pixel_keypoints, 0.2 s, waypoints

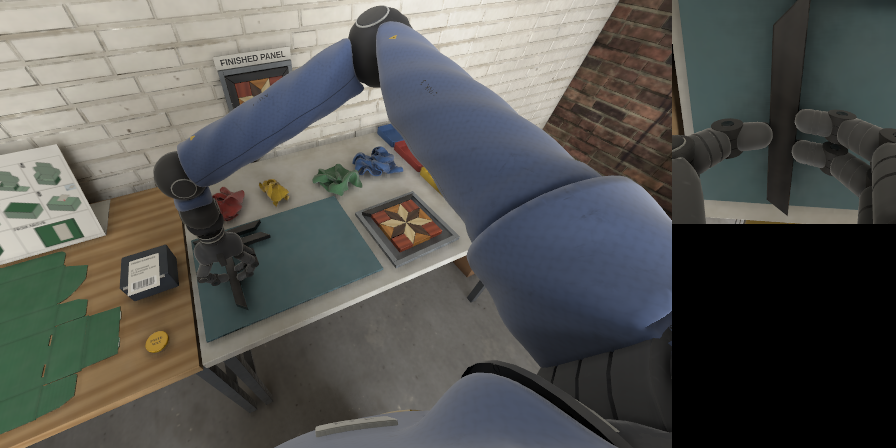R -289 148 793, 0 66 75, 89 -33 30, 18, tips 0 -22 159, 15 19 160, -15 19 160. Camera 1534, 0 -67 -74

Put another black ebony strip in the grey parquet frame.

R383535485392576490400571484t500506497i500496498m500495498
